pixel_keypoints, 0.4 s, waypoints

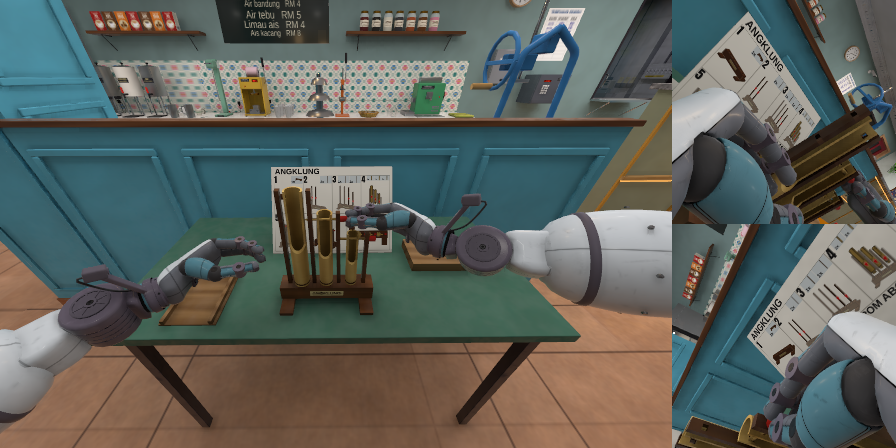R 41 -10 505, -100 2 2, 1 -39 92, 0, tips 21 50 153, 34 63 155, 9 63 154. L -175 74 472, 100 0 1, 1 55 -84, 20, tips 21 -38 153, 30 -78 154, 5 -78 155. Base. Head 0 33. Camera 523, 0 -84 -55

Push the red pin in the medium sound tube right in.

R569490500t500502499i500499500m500499500 L360551500414563494419541505t500500500i500500500
